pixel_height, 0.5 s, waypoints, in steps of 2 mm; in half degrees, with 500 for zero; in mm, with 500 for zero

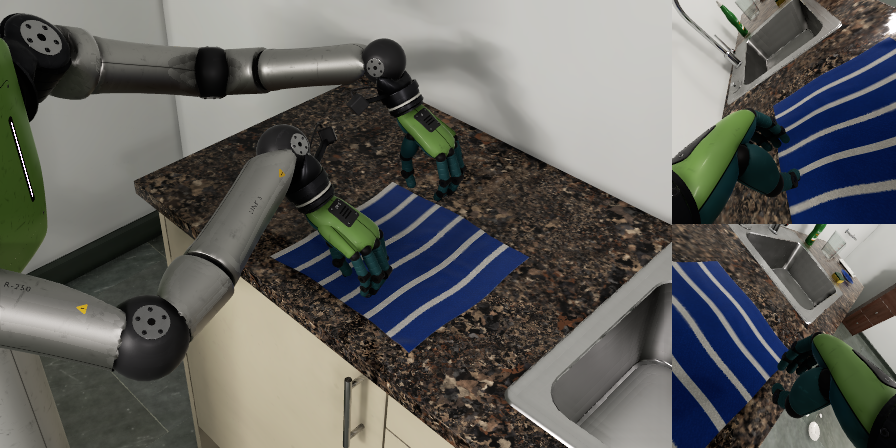R 36 793 869, 1 100 -1, 90 -1 -43, 23, tips 16 34 121, 21 69 124, 4 74 124, -12 79 122, -27 81 109. L 159 789 1084, 0 100 -1, -81 0 58, 40, tips 15 -21 124, 21 -75 125, 4 -77 125, -12 -78 122, -27 -81 109. Camera 1779, 1 63 78, 100 -1 0

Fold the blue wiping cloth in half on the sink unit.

R349274477500514500524t499483504i500509502m500504501r500500500l500500500 L446203480500518499506t499505500i500498500m500499500r500500500l500501500
